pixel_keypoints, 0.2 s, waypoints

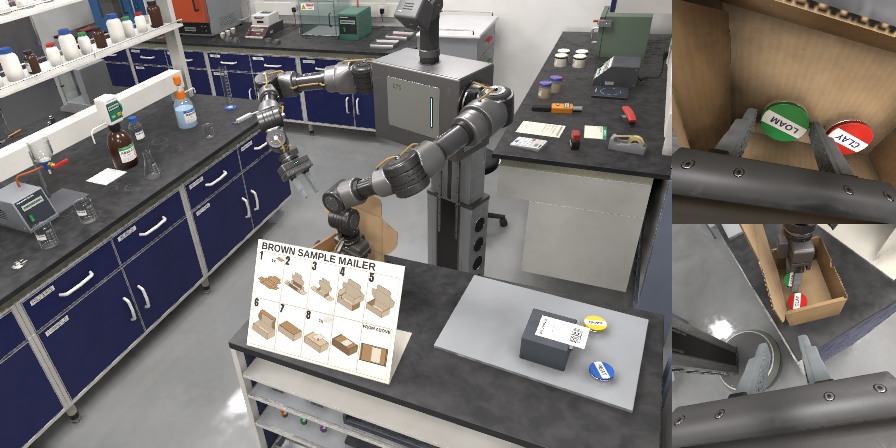R -87 -110 1888, 54 84 -7, -73 42 -54, 36. L 73 135 1788, 24 73 64, -70 -32 63, 65. Base. Camera 1995, -9 -84 -54

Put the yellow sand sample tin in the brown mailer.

R455406500 L513518496
